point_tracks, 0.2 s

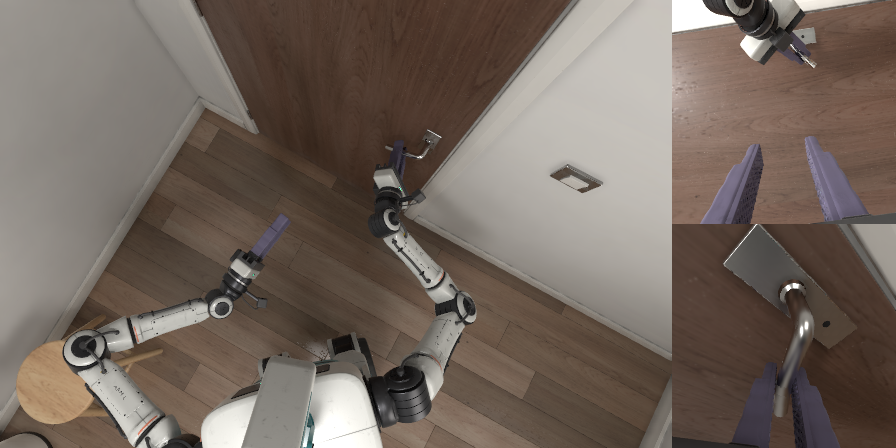R 175 -205 1320, 23 -79 57, 41 61 68, 16. L -133 -7 1228, 60 -79 11, 0 14 99, 45. Camera 1516, 0 -14 -99
0: (392.2, 179.9, 1.251)
1: (397.3, 142.4, 1.308)
2: (401.6, 152.0, 1.332)
10: (252.7, 258.0, 1.214)
11: (283.7, 221.9, 1.260)
12: (280.9, 218.1, 1.196)

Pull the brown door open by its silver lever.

0: (385.5, 189.8, 1.250)
1: (391.9, 152.9, 1.309)
2: (393.4, 158.1, 1.324)
10: (252.9, 258.1, 1.214)
11: (283.9, 221.9, 1.260)
12: (281.1, 218.2, 1.196)
